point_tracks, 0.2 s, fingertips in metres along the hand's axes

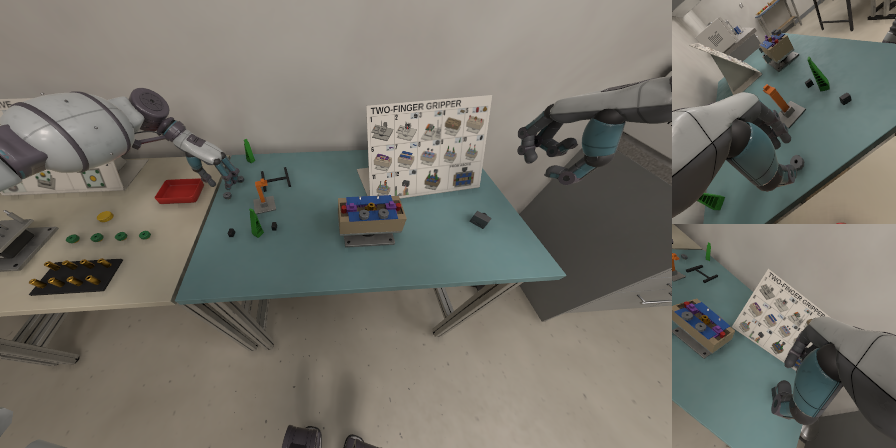R 382 -104 422, 0 63 78, -26 -75 61, 13, tips 24 34 133, 26 82 135, 9 54 93. L -386 -139 748, 2 64 77, -100 -6 7, 38, tips 21 -29 153, 33 -87 155, 9 -87 154. Base. Head 11 51. Camera 561, 0 -63 -77
0: (595.1, 100.9, 0.329)
1: (545.3, 173.5, 0.412)
2: (530.9, 162.8, 0.432)
3 thumb: (0.024, 0.034, 0.133)
4 index: (0.026, 0.082, 0.135)
5 middle: (0.009, 0.054, 0.093)
10: (202.0, 149.4, 0.655)
11: (210.9, 181.1, 0.750)
12: (227.7, 181.8, 0.746)
13 thumb: (0.021, -0.029, 0.153)
14 index: (0.033, -0.087, 0.155)
15 middle: (0.009, -0.087, 0.154)
base: (0.000, 0.000, 0.000)
head: (0.185, 0.885)

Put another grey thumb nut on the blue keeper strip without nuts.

0: (594.9, 100.9, 0.329)
1: (545.3, 173.5, 0.412)
2: (530.7, 162.7, 0.432)
4 index: (0.025, 0.082, 0.135)
10: (205.0, 154.2, 0.668)
11: (213.5, 184.7, 0.762)
12: (229.8, 185.5, 0.758)
